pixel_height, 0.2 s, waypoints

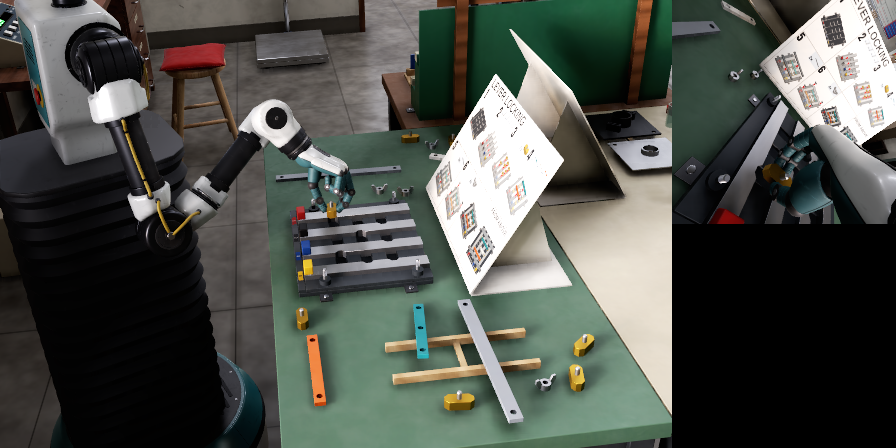R -51 815 1451, 3 97 -23, 99 0 11, 15, tips 16 31 124, 24 62 125, 7 60 125, -10 43 56, -22 42 51. Base. Camera 877, -3 51 86, 100 5 0

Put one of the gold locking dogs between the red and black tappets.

R331209052500500500485t502516495i499493498m499492497r500499500l500500500 B500500500
